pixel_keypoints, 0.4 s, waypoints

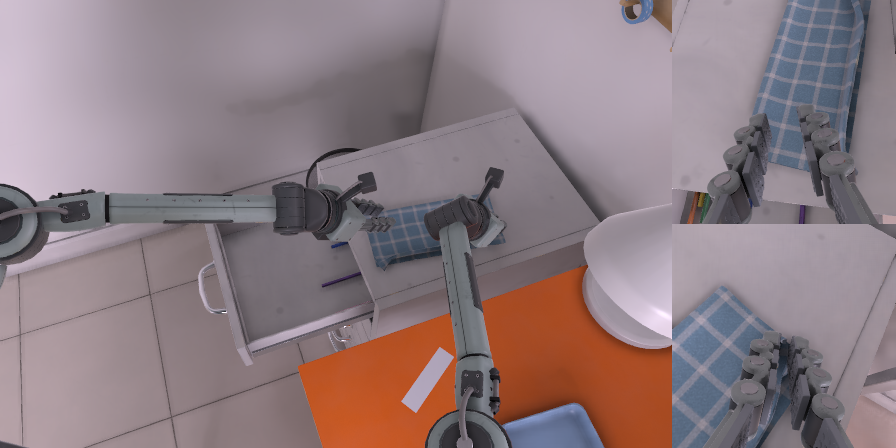R 299 -3 957, 53 2 85, 64 65 -41, 8. L 78 -13 908, 59 3 81, 57 69 -44, 24. Camera 962, -1 -53 -85

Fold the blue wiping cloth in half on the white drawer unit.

R642508507653500508667518505 L503483501550500501535475501
